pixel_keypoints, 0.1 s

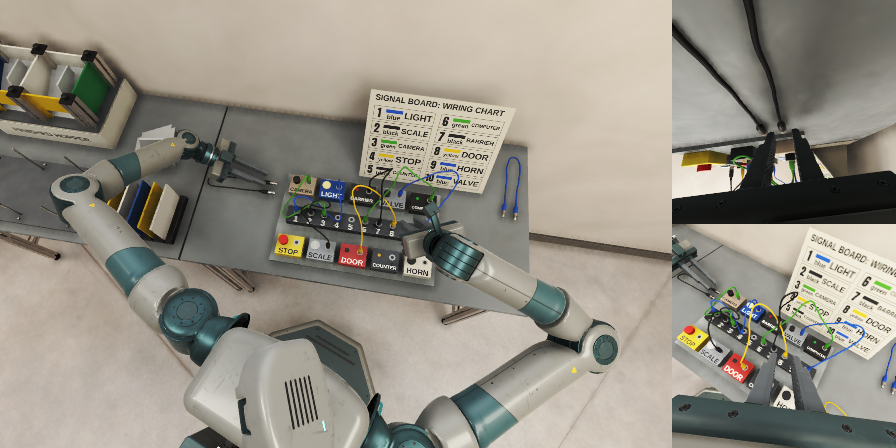R 188 0 947, -15 -24 96, 97 -24 9, 24. L -246 -155 1257, 81 33 49, 16 -92 35, 28. Base. Camera 1157, 0 -35 -94

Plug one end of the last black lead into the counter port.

R591518500563503499582496500 L396413513431425513428443513 B500500500
